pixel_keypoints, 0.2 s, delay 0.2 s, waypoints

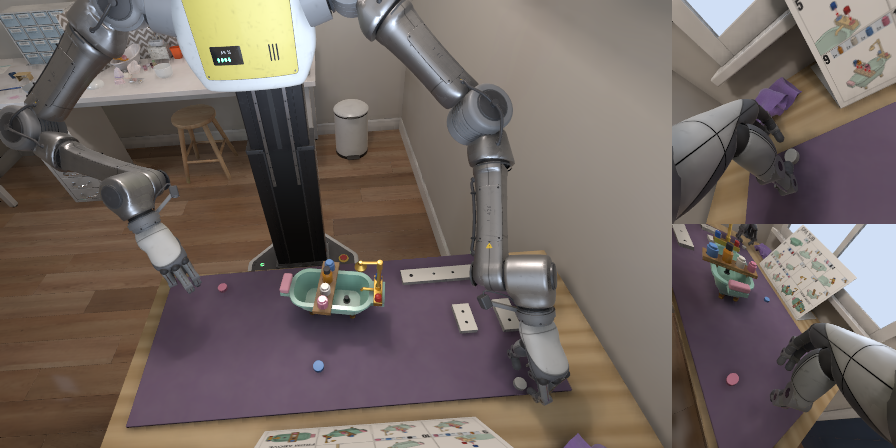R -352 125 820, 5 69 72, 62 54 -57, 39, tips 14 23 134, 26 78 135, 7 79 135, -11 44 71. L 381 317 704, 6 71 70, -23 -67 70, 20, tips 15 -25 122, 17 -76 124, 7 -47 80, -11 -43 71. Base. Camera 780, -5 -69 -72

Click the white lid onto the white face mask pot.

R331529500346565503357591497t500500500m500500500r500500499 L701699528676725521686749528t499500499i500501499m500500501r500500500 B500500500
